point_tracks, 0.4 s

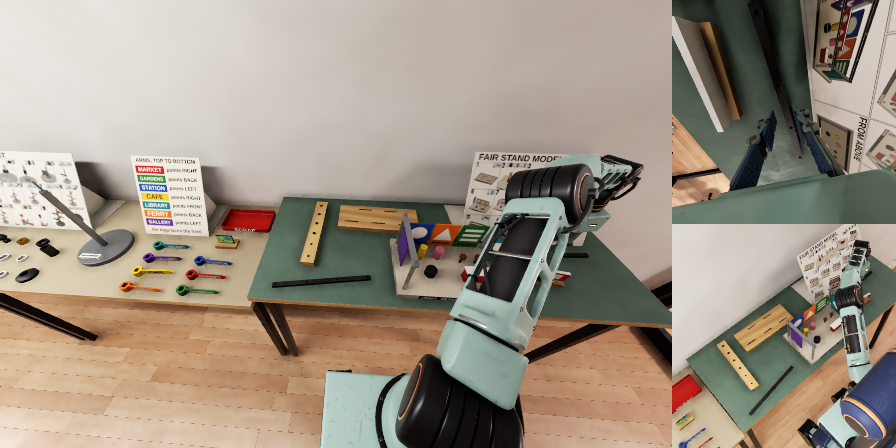R 689 75 722, 14 70 70, 2 -71 70, 30. Base. Camera 617, 0 -70 -72
0: (571.1, 220.0, 0.637)
1: (554.1, 252.6, 0.704)
2: (544.0, 240.3, 0.739)
base: (0.000, 0.000, 0.000)

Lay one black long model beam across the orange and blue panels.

0: (570.5, 220.4, 0.639)
1: (553.7, 252.8, 0.706)
2: (543.6, 240.5, 0.741)
